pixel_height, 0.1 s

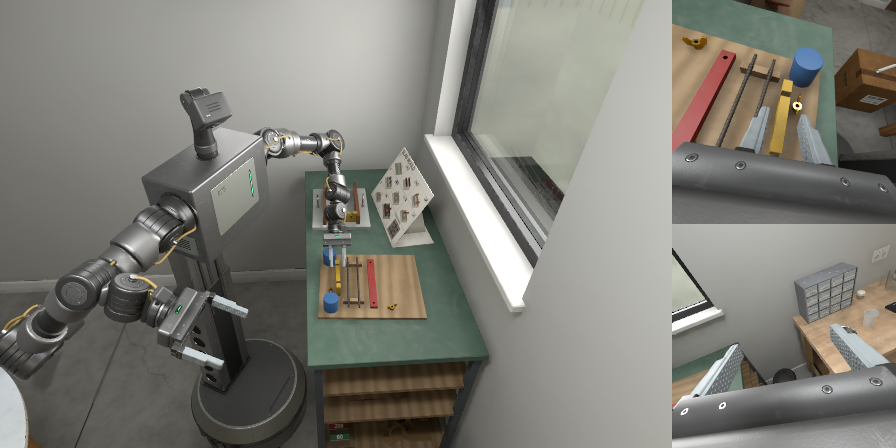R -204 673 497, 93 31 -20, -21 1 -98, 110. L 9 1132 1174, 4 64 -76, -100 0 -5, 36. Base. Camera 1229, 0 62 78, 100 0 0

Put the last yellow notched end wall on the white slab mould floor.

R229335557 L337270069500501500500
